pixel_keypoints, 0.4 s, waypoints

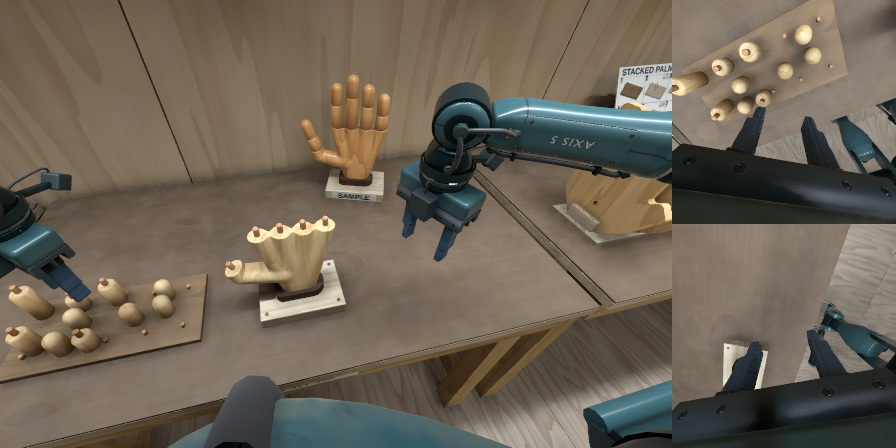R 145 28 487, 0 73 69, 63 53 -56, 56. L -404 92 446, 0 73 69, 92 28 -29, 45. Base. Camera 556, 0 -73 -69

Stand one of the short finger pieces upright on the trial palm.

L171522524252601544209604497 B500500500
